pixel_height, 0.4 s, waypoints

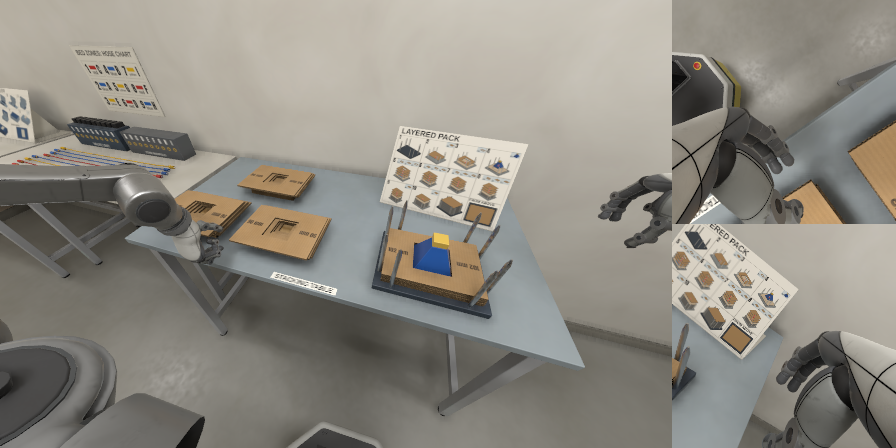R 550 290 320, 1 100 8, 33 -8 94, 56, tips 13 15 134, 26 87 135, 7 87 135, -11 43 71. L -334 447 443, 23 57 78, 16 -82 55, 38, tips 14 -24 134, 26 -77 135, 7 -78 135, -11 -43 71. Base. Head 14 41. Camera 554, 0 66 75, 100 0 0

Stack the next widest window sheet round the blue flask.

R621226264500500500501t500500500i500500500m500499500r500500500 L171227109500500500501t500501500i500499500m500501500r500499499 B500500500 E499500
